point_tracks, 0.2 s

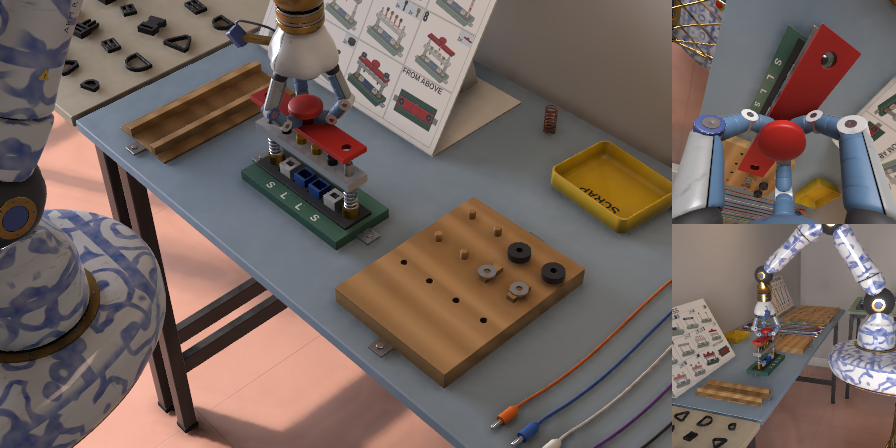R -37 -138 1422, 4 74 67, 76 -46 46, 17, tips 0 -19 131, 13 7 132, -14 7 132. Base. Camera 988, -5 -74 -67
0: (301.4, 42.0, 1.341)
1: (296.2, 124.8, 1.414)
2: (317.5, 113.4, 1.430)
3: (0.000, -0.019, 0.131)
4: (0.013, 0.007, 0.132)
5: (-0.014, 0.007, 0.132)
base: (0.000, 0.000, 0.000)

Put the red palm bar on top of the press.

0: (301.5, 46.6, 1.346)
1: (301.0, 126.5, 1.422)
2: (313.5, 119.7, 1.432)
3: (0.000, -0.010, 0.126)
4: (0.000, -0.001, 0.122)
5: (-0.001, 0.000, 0.122)
